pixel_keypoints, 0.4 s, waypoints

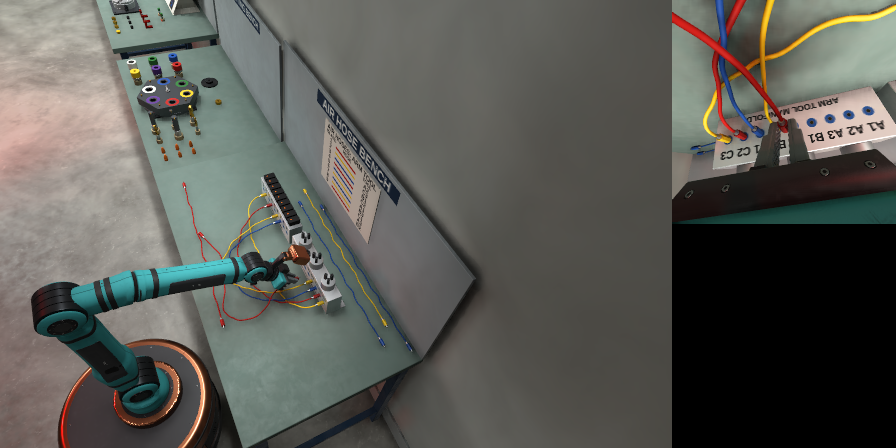R -163 208 1590, 53 27 80, -44 -72 54, 13. Base. Camera 1450, 9 -63 -77

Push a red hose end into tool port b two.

R442568519462580520460574516 B500500500
